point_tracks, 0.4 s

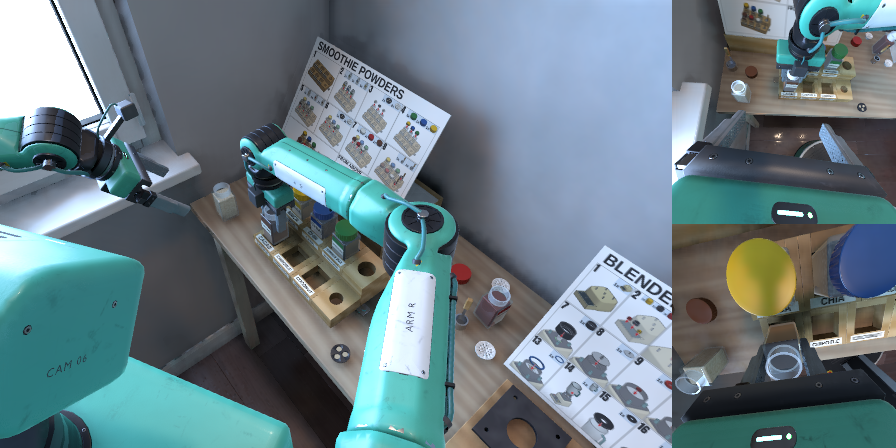R -141 -10 975, -2 66 75, 64 59 -50, 46. L -305 -64 791, 51 28 81, 53 64 -55, 110. Base. Camera 1624, 2 -66 -75
0: (268.2, 179.6, 0.885)
1: (265.1, 210.2, 0.992)
2: (281.5, 227.0, 0.959)
10: (108.6, 162.4, 0.693)
11: (181.5, 210.1, 0.755)
12: (158.9, 168.0, 0.827)
base: (0.000, 0.000, 0.000)

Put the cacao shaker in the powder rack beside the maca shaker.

0: (268.7, 182.6, 0.891)
1: (266.2, 213.4, 0.996)
2: (281.1, 228.7, 0.966)
10: (108.6, 162.4, 0.693)
11: (181.4, 210.1, 0.755)
12: (158.8, 168.0, 0.827)
